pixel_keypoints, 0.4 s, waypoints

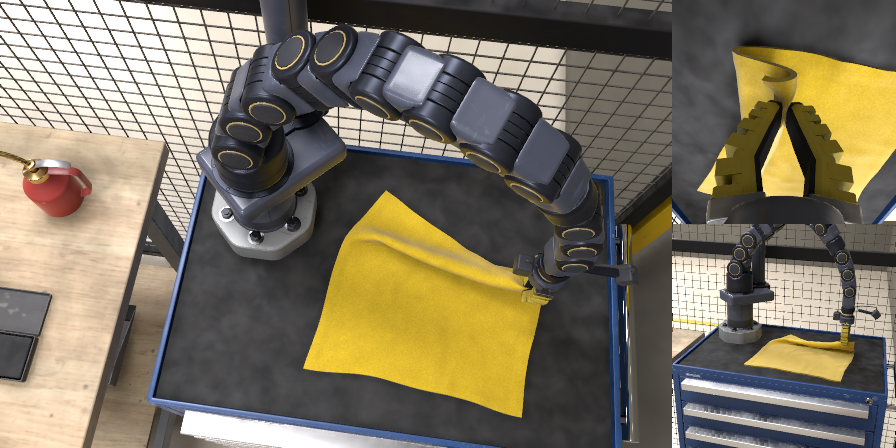R 284 92 911, 1 37 93, -23 90 -36, 0. Camera 954, 0 -37 -93

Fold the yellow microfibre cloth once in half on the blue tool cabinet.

R715637463689659467687675468
